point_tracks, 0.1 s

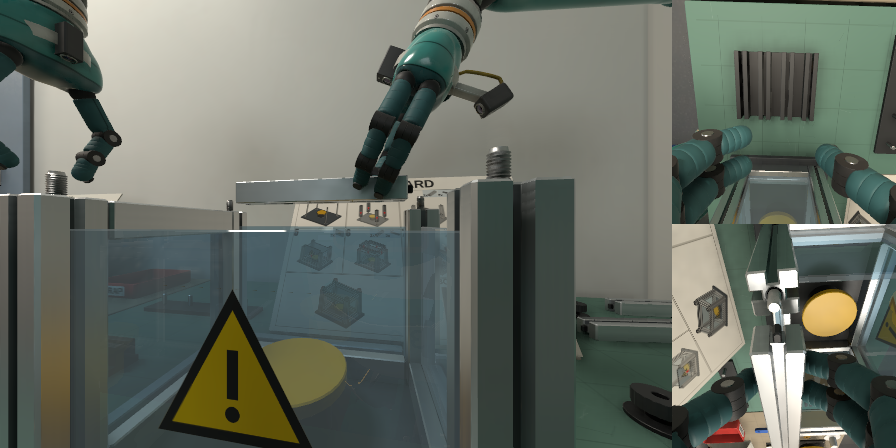R 41 -45 239, -43 90 7, -16 0 -99, 23, tips 0 -23 145, 12 18 146, -12 17 146. L -302 -65 232, 0 100 -1, 19 1 98, 43, tips 0 31 145, 12 -30 146, -12 -30 146. Base. Head -17 0. Camera 172, 0 -100 0
0: (424.2, 74.2, 0.231)
1: (372.9, 184.3, 0.260)
2: (373.1, 176.7, 0.218)
3: (0.000, -0.023, 0.145)
4: (0.012, 0.018, 0.146)
5: (-0.012, 0.017, 0.146)
10: (43.8, 44.8, 0.233)
11: (83.0, 167.7, 0.263)
12: (-8.8, 150.2, 0.201)
13: (0.000, 0.031, 0.145)
14: (0.012, -0.030, 0.146)
15: (-0.012, -0.030, 0.146)
base: (0.000, 0.000, 0.000)
head: (-0.300, 0.000)

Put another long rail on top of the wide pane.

0: (424.7, 75.1, 0.231)
1: (372.9, 183.3, 0.253)
2: (373.0, 178.0, 0.225)
3: (0.000, 0.007, 0.131)
4: (0.012, -0.005, 0.137)
5: (-0.012, -0.010, 0.131)
10: (43.7, 44.8, 0.233)
11: (83.0, 167.7, 0.263)
12: (-9.2, 150.2, 0.201)
14: (0.012, -0.029, 0.146)
15: (-0.012, -0.029, 0.146)
head: (-0.297, 0.000)
